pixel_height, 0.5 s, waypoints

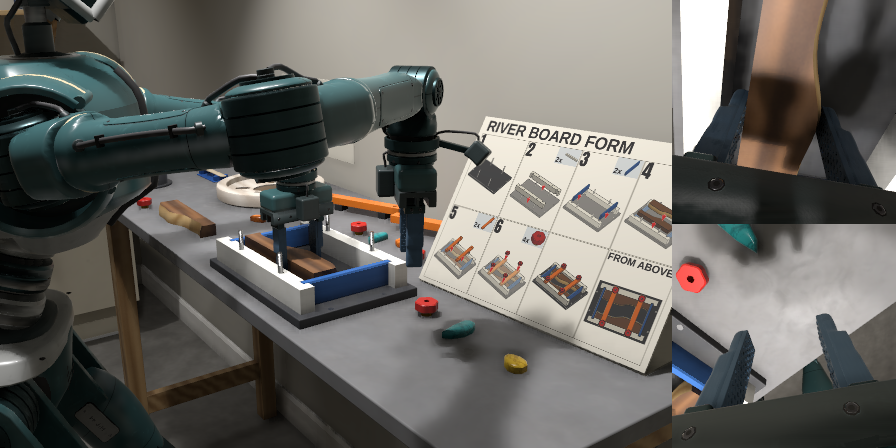R 92 314 905, 0 100 0, 4 0 -100, 50. L -70 402 1123, 0 100 0, 84 0 54, 53. Base. Camera 456, -1 29 96, 100 2 0

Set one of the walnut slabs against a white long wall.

R410249141 L299263044500500500490
